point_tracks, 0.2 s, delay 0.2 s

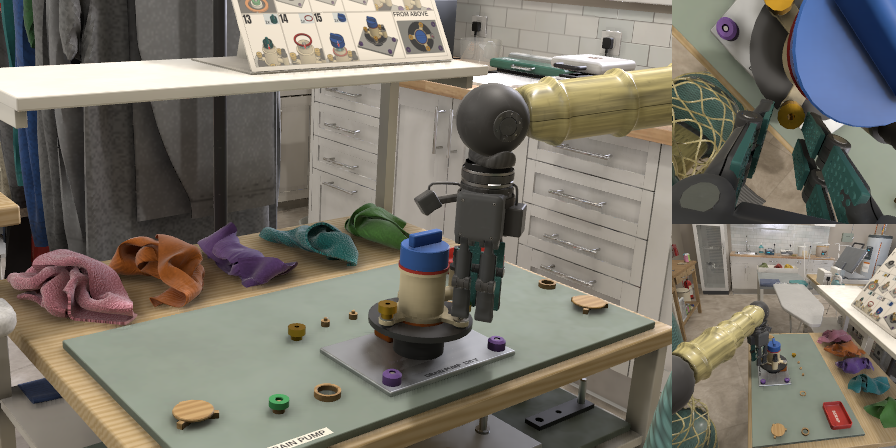R 178 96 1137, -4 95 30, 36 -27 89, 32. Camera 533, 3 -95 -30
0: (483.6, 207.7, 1.101)
1: (470.9, 305.4, 1.114)
2: (480.0, 291.6, 1.160)

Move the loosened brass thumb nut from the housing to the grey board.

0: (476.1, 209.2, 1.093)
1: (450.2, 302.6, 1.120)
2: (486.0, 298.4, 1.138)
